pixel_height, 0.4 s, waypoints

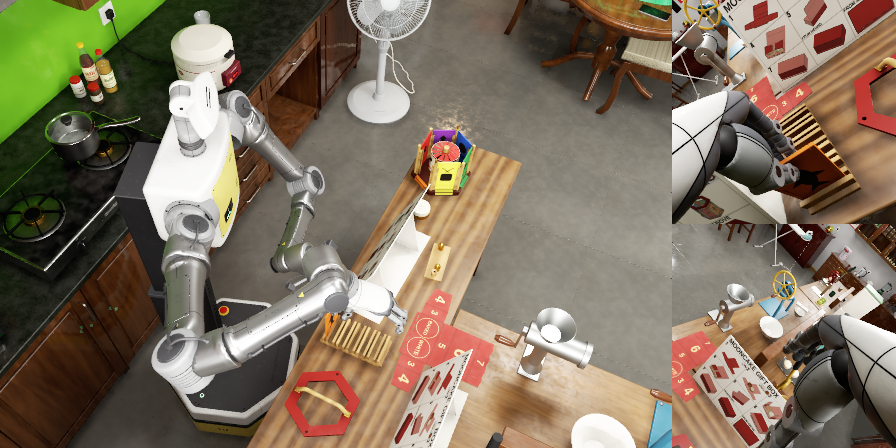R 94 1255 681, 0 100 0, 99 0 -12, 104, tips 9 -10 133, 25 112 135, 6 113 135, -11 113 131. L 6 1739 969, 0 100 0, -90 0 43, 2, tips 17 -40 135, 26 -58 136, 7 -59 135, -11 -44 71. Base. Camera 1898, 1 80 60, 100 -1 0

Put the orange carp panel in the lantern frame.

R371315643500500500500t500500500i500500500m500500500r500500500 L332296235500501500498t502480493i497508497m499508496r500500495 B500500500
